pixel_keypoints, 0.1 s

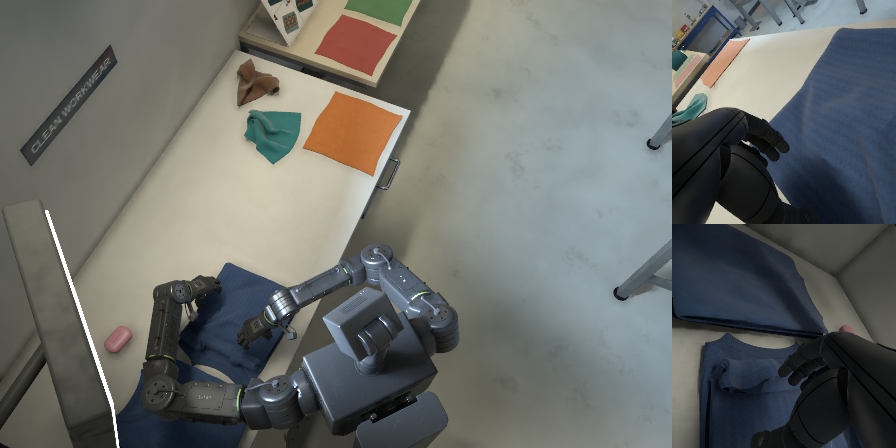R -230 345 1797, -3 49 87, -93 30 -20, 54, tips 12 6 104, 18 73 105, 4 73 105, -11 73 102, -23 74 92. L -385 225 1865, -3 49 87, -68 63 -38, 55, tips 13 -6 104, 18 -73 105, 4 -73 105, -11 -73 102, -23 -75 92. Base. Camera 2641, 3 -49 -87

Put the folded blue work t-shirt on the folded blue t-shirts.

R421642502436660500414666504t500500500i500500500m500500500r500500500l500501500 L369578502367613503382592501t500500500i500500500m500500500r500500500l500500500 B500500500
